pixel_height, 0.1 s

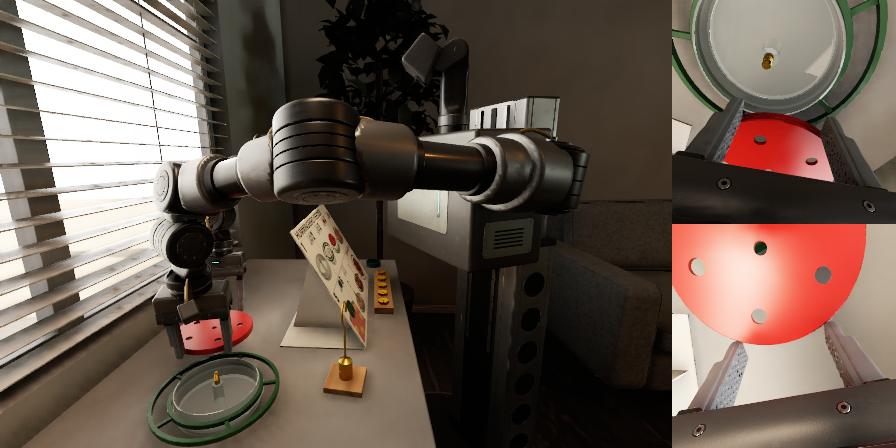R -268 320 654, 2 99 -17, -99 0 -15, 70. L -245 320 502, -2 99 16, -99 0 -15, 71. Base. Camera 410, -1 20 98, 100 3 0

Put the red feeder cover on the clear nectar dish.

R221307090499500500499 L204345091501500500499 B498500512
